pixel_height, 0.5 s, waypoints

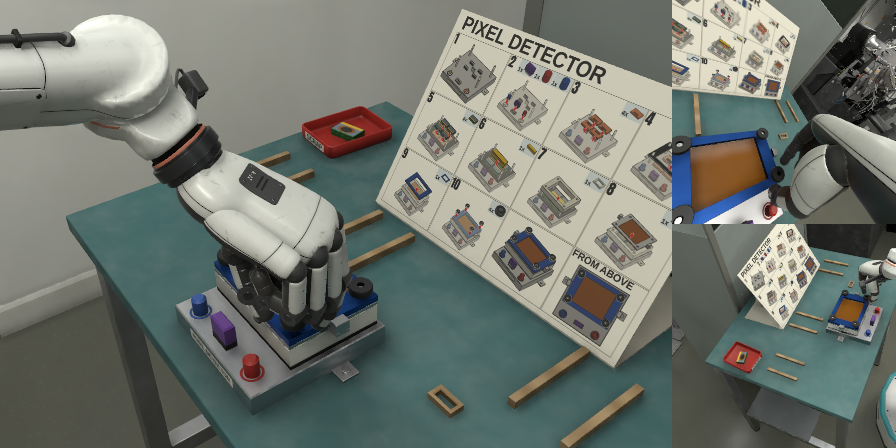R -55 511 548, -1 100 -1, 98 0 -22, 21, tips 21 37 176, 21 97 178, 9 61 105, -14 57 94, -30 55 85. Base. Camera 611, -1 59 81, 100 2 0

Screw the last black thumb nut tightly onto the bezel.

R291309101502434499499t500500500i500500500m500500500r500500499l500500499 B500500500
